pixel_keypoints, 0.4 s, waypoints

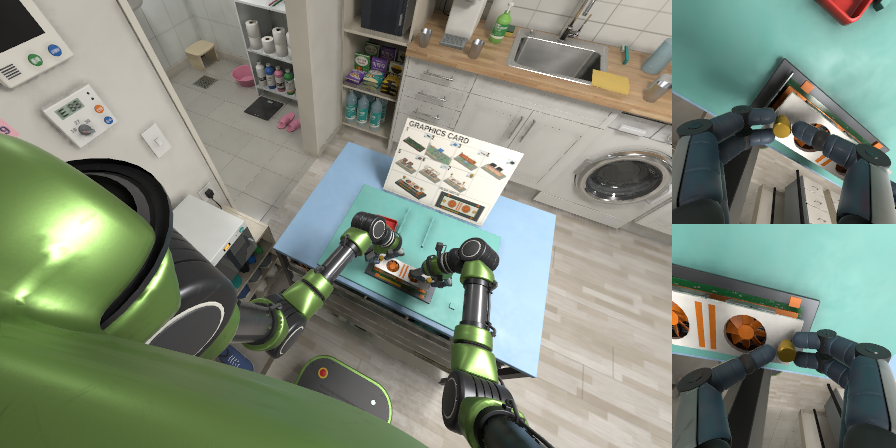R 300 189 910, 1 52 85, 99 13 -10, 16, tips 0 -17 129, 12 17 131, -12 16 131. L 156 122 951, -2 54 84, 100 -6 6, 15, tips 0 16 128, 12 -16 130, -12 -16 130. Base. Camera 948, 0 -53 -85

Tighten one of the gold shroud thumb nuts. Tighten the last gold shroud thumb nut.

R601563499586585495593583501t500506501i500496500m500497500 L550527499548549502541553498t500497501i500503500m500505501 B500500500
